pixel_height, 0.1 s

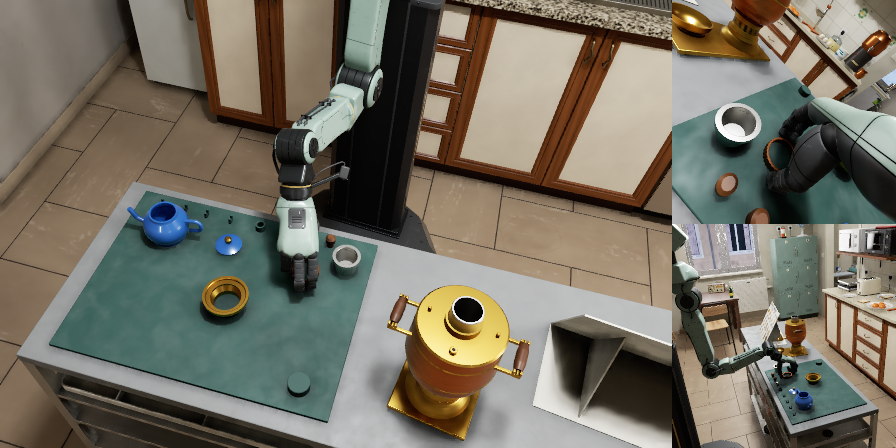R -21 1063 756, 0 100 -2, 2 -2 -100, 67, tips 19 13 149, 31 99 150, 8 100 150, -13 49 80. Base. Camera 1093, 3 77 64, 100 -4 0

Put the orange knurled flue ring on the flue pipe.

R304267028500500500496t500504500i500496500m500497500r500500500 B500500500
